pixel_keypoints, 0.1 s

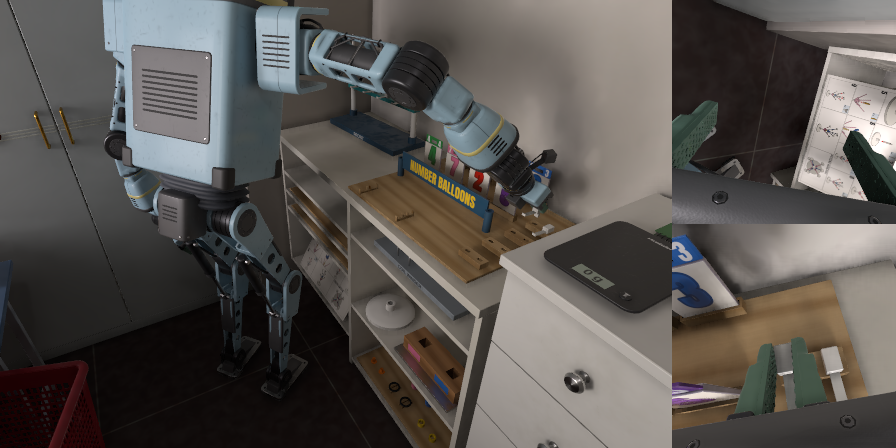R 505 -45 1106, 64 39 66, 48 47 -74, 15. L -508 73 1732, 47 45 76, 71 -71 -2, 110. Base. Camera 1435, -3 -84 -55

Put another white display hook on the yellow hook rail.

R685424494699455490705460500 L347506500 B500500500
